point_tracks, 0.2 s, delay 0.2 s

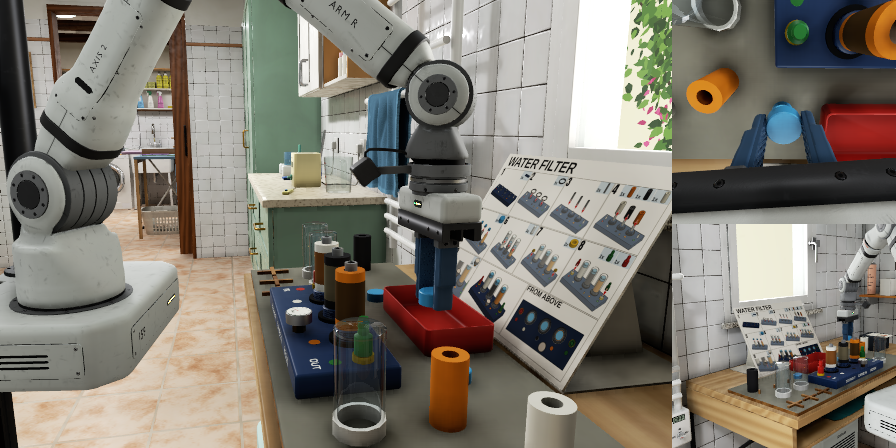R 114 81 601, -1 98 18, -30 -18 94, 33. Base. Camera 309, 0 -98 -18
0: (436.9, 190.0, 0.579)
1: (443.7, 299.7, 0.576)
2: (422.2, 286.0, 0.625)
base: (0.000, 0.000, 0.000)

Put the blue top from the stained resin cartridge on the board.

0: (498.6, 254.6, 0.553)
1: (498.3, 368.2, 0.554)
2: (486.2, 351.7, 0.595)
base: (0.000, 0.000, 0.001)
